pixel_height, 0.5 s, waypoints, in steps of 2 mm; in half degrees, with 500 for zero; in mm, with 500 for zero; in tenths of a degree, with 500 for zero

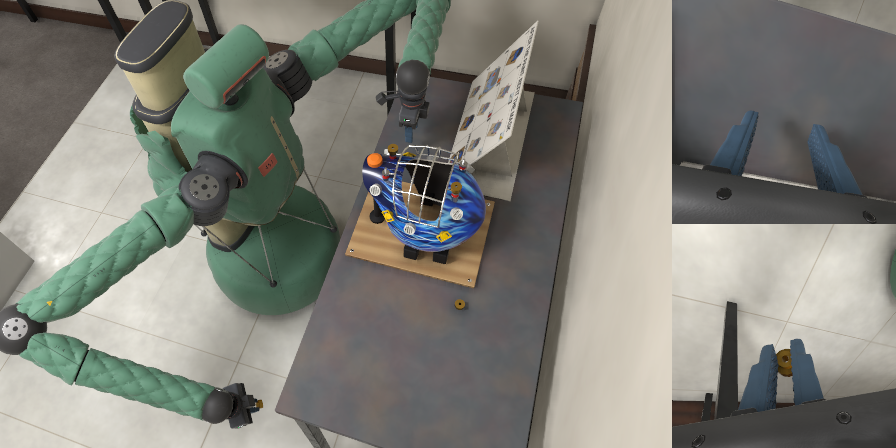R -400 1626 409, 24 94 22, -28 -15 95, 14. L 96 1253 1081, 0 100 0, 31 0 95, 48. Base. Camera 2044, -8 85 53, 100 10 0

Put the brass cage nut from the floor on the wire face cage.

R243394268500500500486 L411101455 B500500500
